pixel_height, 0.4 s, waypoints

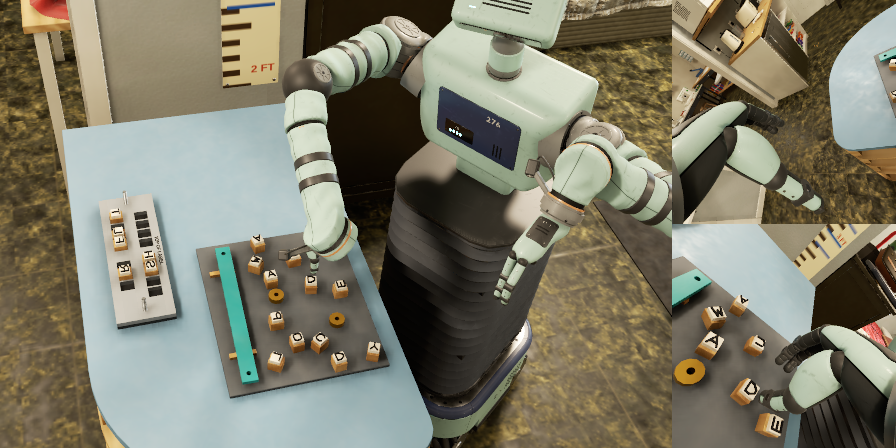R 47 1214 1068, 0 100 0, -9 0 100, 34, tips 13 16 104, 18 63 106, 3 63 105. L 353 973 841, 0 100 0, 63 0 78, 81, tips 13 10 103, 18 -89 104, 3 -90 105. Base. Camera 1308, 5 72 69, 100 -8 0

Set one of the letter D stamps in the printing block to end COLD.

R310280033500501499501t500500500i500500500m500500501 L516276336500500500500 B500500500
